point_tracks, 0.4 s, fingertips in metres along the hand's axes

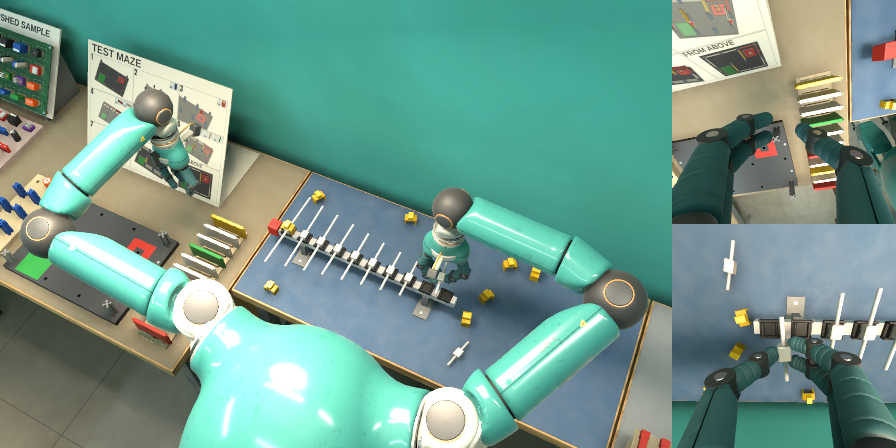R 217 105 1322, 5 57 82, -91 -30 27, 8, tips 0 -13 145, 12 13 147, -12 12 146. L -335 -86 1416, 4 57 82, 73 54 -42, 24, tips 0 21 145, 12 -20 146, -12 -20 147. Base. Camera 1262, -5 -57 -82
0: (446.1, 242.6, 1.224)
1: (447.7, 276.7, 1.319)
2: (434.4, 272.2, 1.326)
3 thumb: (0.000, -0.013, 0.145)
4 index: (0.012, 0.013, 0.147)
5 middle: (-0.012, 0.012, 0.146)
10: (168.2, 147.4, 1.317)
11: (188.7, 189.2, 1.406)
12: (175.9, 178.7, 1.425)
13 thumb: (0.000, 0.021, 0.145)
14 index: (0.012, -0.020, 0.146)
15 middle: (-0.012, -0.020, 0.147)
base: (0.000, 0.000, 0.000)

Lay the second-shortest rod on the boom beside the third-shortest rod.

0: (432.0, 245.4, 1.225)
1: (432.2, 279.3, 1.320)
2: (423.2, 275.6, 1.326)
3 thumb: (0.000, -0.005, 0.142)
4 index: (0.012, 0.006, 0.144)
5 middle: (-0.012, 0.007, 0.144)
10: (168.3, 147.3, 1.317)
11: (188.8, 189.2, 1.406)
12: (175.9, 178.7, 1.425)
